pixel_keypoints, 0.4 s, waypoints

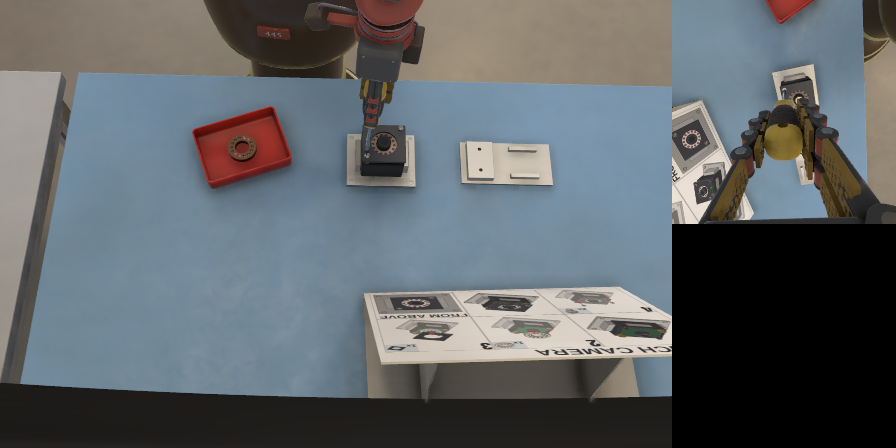R 54 -169 910, -2 35 94, 18 -92 35, 30. Base. Camera 1029, 1 -35 -94

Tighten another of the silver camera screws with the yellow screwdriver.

R545242500543324507533312493 B500500500
